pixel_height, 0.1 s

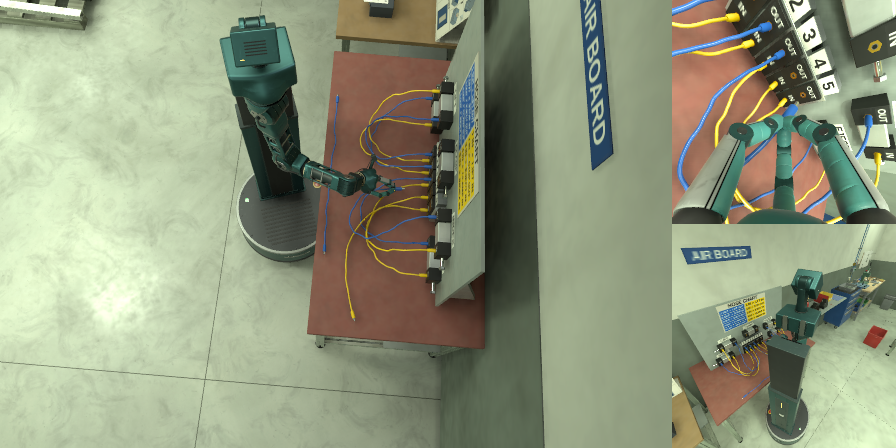R 270 1955 772, 85 52 -4, 21 -43 -88, 0, tips 0 -9 154, 5 3 153, -9 5 154. Base. Camera 2122, 3 95 30, 100 -3 0

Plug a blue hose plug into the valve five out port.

R391187165t500510495i492496495m510494494 B500500500
